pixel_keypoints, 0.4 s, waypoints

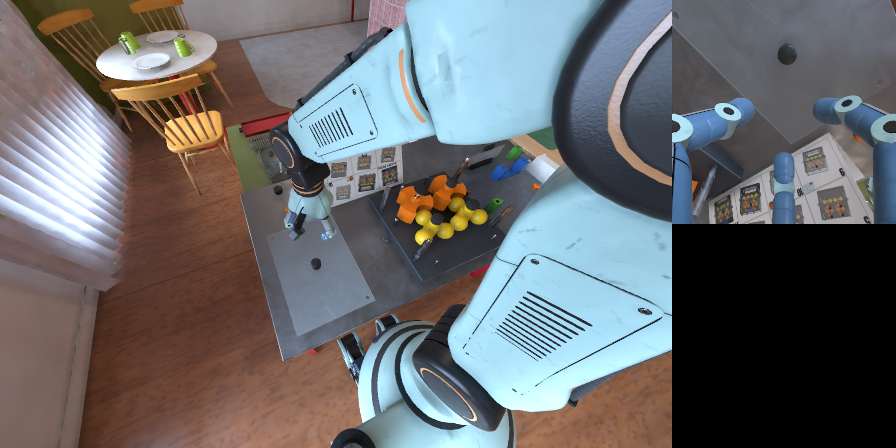R -52 7 558, 0 53 85, -71 -60 38, 51, tips 0 -34 146, 29 17 146, -29 17 146. Base. Camera 1489, 0 -53 -85

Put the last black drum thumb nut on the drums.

R474457500489517497468489502t500500500i500500500m500500500 B501512501
